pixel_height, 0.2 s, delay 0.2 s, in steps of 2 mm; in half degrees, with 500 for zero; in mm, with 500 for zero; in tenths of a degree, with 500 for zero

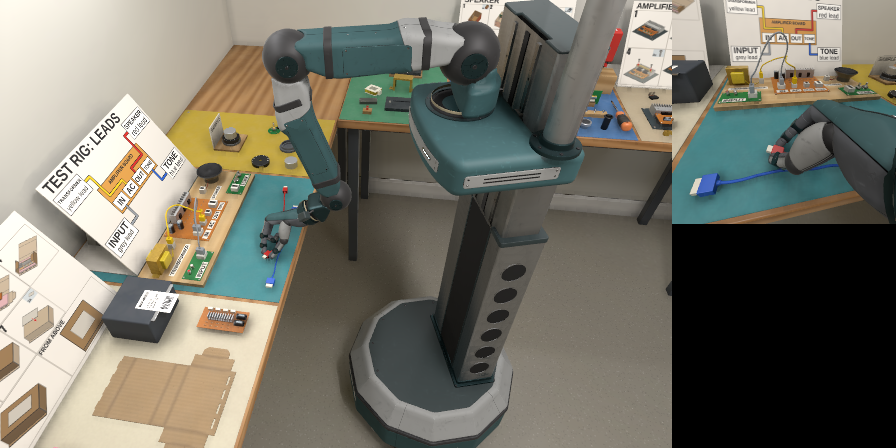R -191 896 840, -39 79 -48, -78 0 63, 3, tips 15 32 124, 16 58 126, 6 43 72. Base. Camera 1711, -1 69 72, 100 2 0

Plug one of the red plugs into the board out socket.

R266252406479514519497t500502499i500497500m500500501
